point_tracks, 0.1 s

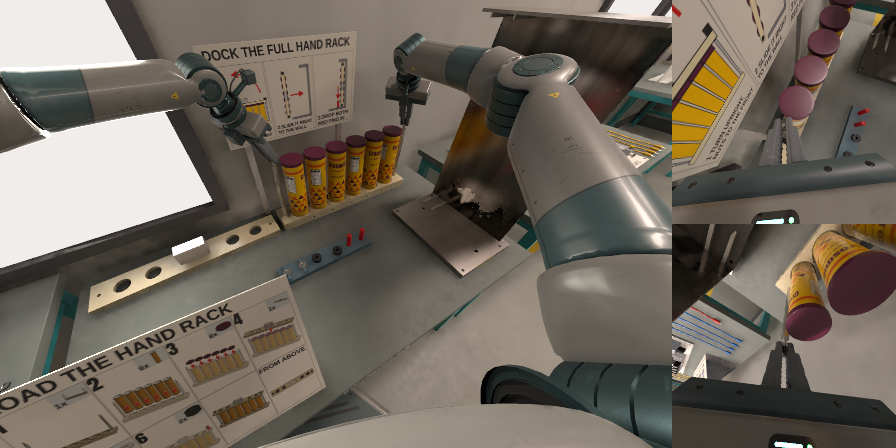R 256 -381 827, 24 23 94, -89 -33 30, 7. L -188 -196 656, 24 27 93, 88 35 -32, 7. Base. Camera 624, 0 -68 -74
0: (406.3, 94.9, 0.714)
1: (408.0, 120.5, 0.823)
2: (400.7, 119.1, 0.832)
10: (246.0, 129.3, 0.544)
11: (274.6, 157.4, 0.652)
12: (267.3, 155.0, 0.660)
base: (0.000, 0.000, 0.000)

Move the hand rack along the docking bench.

0: (407.1, 90.5, 0.705)
1: (407.7, 116.8, 0.816)
2: (402.3, 115.8, 0.822)
10: (244.6, 124.1, 0.534)
11: (273.0, 153.2, 0.643)
12: (267.4, 151.4, 0.650)
